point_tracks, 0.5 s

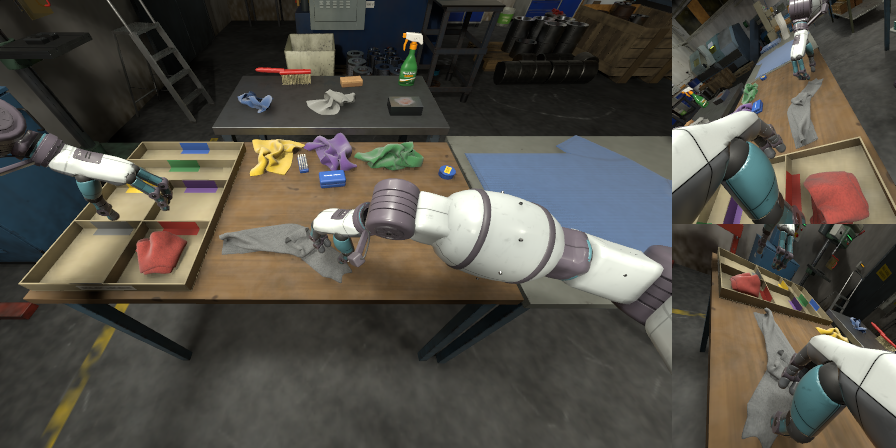R -9 70 636, -2 63 78, -77 -51 39, 37, tips 21 29 153, 30 87 155, 6 87 155. L -478 -38 612, 0 64 77, -94 26 -22, 92, tips 21 -2 153, 30 -114 155, 6 -114 154. Base. Head 0 50. Camera 1409, 0 -64 -77
0: (331.5, 220.4, 0.542)
1: (340.0, 257.0, 0.624)
2: (322.7, 244.5, 0.647)
3: (0.021, 0.029, 0.153)
4: (0.030, 0.087, 0.155)
5: (0.006, 0.087, 0.155)
10: (102.4, 166.7, 0.520)
11: (111.2, 213.0, 0.600)
12: (162.6, 201.5, 0.624)
13: (0.021, -0.002, 0.153)
14: (0.030, -0.114, 0.155)
15: (0.006, -0.114, 0.154)
base: (0.000, 0.000, 0.000)
head: (0.001, 0.879)

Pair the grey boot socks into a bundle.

0: (335.9, 232.8, 0.565)
1: (344.1, 267.1, 0.646)
2: (327.3, 254.8, 0.669)
3: (0.021, 0.030, 0.153)
4: (0.030, 0.086, 0.155)
10: (102.5, 166.8, 0.520)
11: (111.2, 213.0, 0.600)
12: (162.6, 201.5, 0.625)
13: (0.021, -0.001, 0.153)
head: (-0.001, 0.878)
